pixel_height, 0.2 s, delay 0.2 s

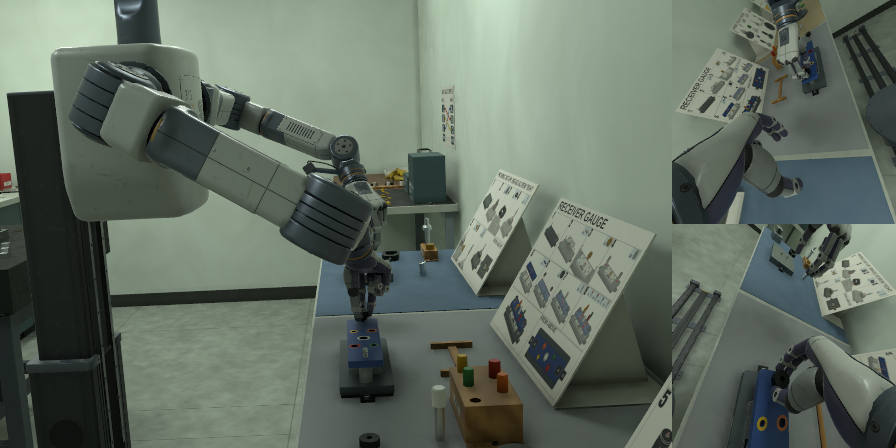R 31 392 1331, 1 100 -1, 35 1 94, 20, tips 16 28 124, 24 63 125, 6 63 125, -10 43 56, -22 41 51. L 46 312 1613, 0 100 0, -41 0 91, 68, tips 15 -5 124, 23 -88 125, 6 -88 125, -10 -40 65, -22 -39 59. Base. Camera 475, -1 16 99, 100 5 0

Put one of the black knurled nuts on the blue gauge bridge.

R361311082501558501485t502520494i499491497m500491496r500499500l500500500 L362241163500500500499t500500500i500500500m500500500r500500500l500500499 B500500500
